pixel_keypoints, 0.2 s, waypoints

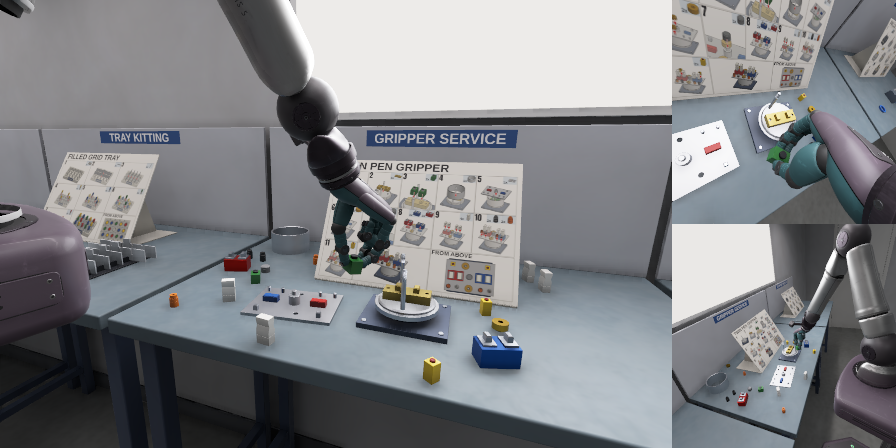R 29 53 554, -17 94 29, 91 3 42, 14, tips 14 32 124, 21 60 126, 7 61 124, -10 43 56, -22 41 51. Base. Camera 311, 1 -97 -23

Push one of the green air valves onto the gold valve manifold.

R545436526526544538538545521t505536483i499480492m498484492r500501500l501499501 B500500500
